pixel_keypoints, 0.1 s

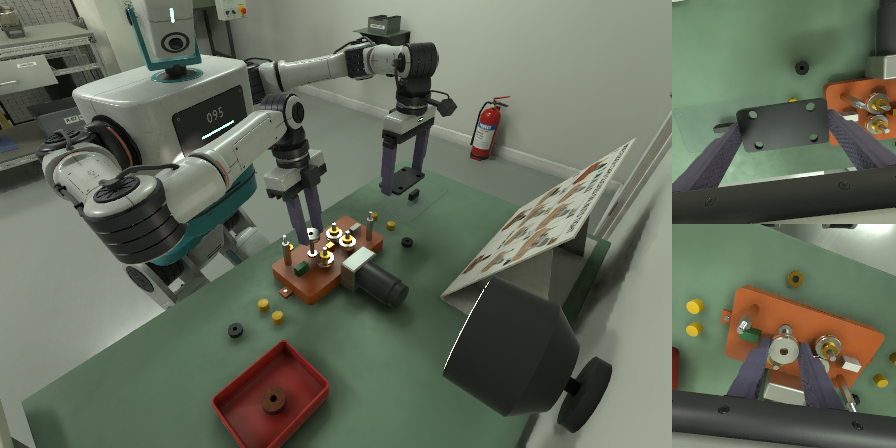R -55 19 729, 15 82 55, 55 -53 64, 38. L 157 -108 802, 1 77 63, -69 47 -56, 111. Base. Camera 575, -1 -77 -64

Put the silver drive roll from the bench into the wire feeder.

R462439502467522506481504498 L571360500549446503579417496 B500500500
